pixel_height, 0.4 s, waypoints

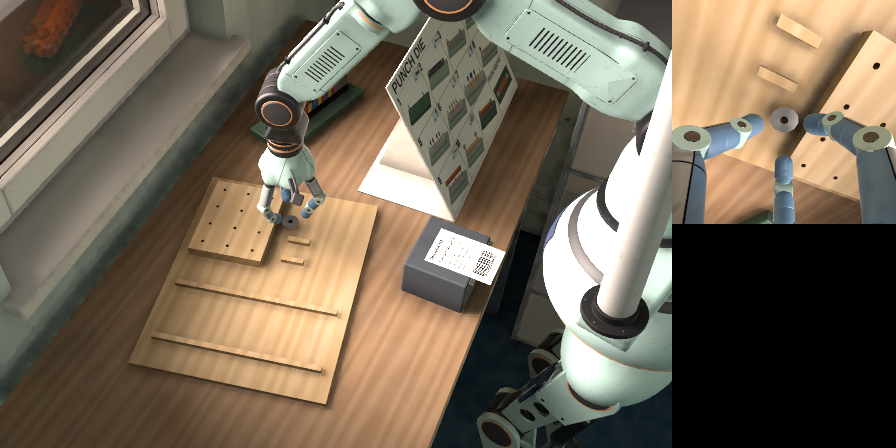R -68 1097 993, 1 100 0, -96 1 29, 42, tips 0 -29 146, 25 14 147, -25 14 146. Base. Camera 1149, 1 75 66, 100 -1 0

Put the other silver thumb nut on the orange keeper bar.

R289212044499491501500t500501500i500500500m500500500 B500500500
